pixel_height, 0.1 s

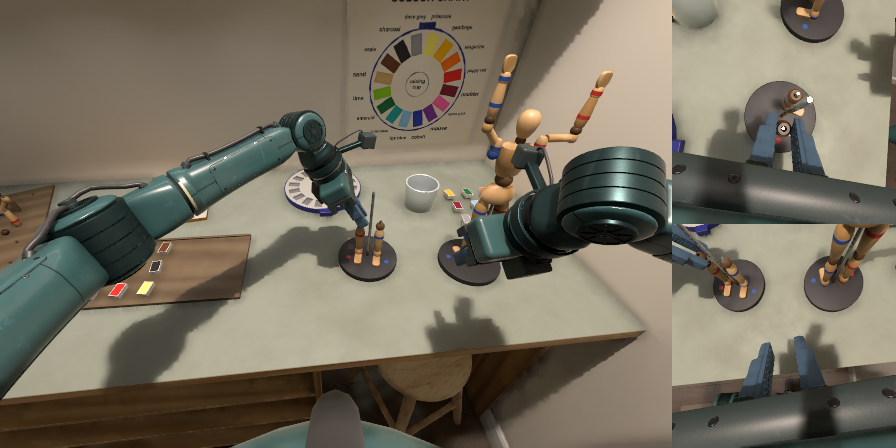R 198 320 295, -9 87 49, 98 0 18, 24. L 50 384 459, 50 87 2, 4 0 -100, 17. Base. Head 0 41. Camera 504, 0 66 75, 100 0 0

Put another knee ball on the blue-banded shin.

L360217118500500500483 B500500500
